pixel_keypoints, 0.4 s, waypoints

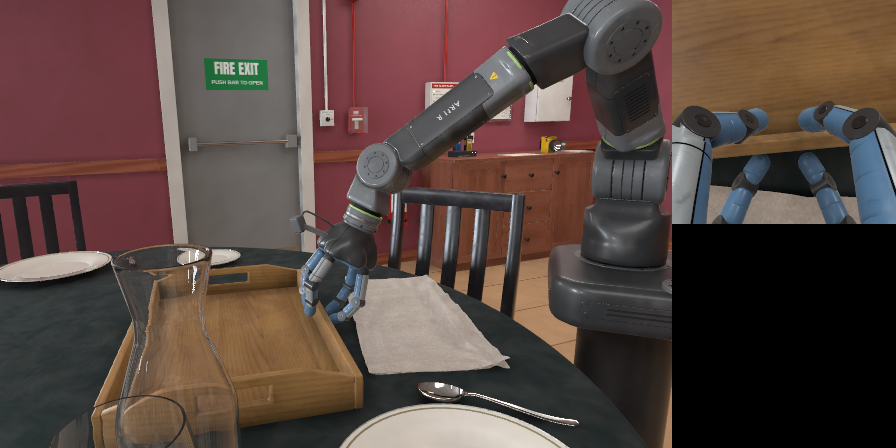R -24 140 785, -41 91 12, 54 14 83, 41, tips 0 -28 147, 28 -1 147, 0 29 146, -29 0 146. Camera 347, -2 -98 -21

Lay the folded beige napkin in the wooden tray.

R525501424497614433518607430t500500500i501501500m500500500r500500500
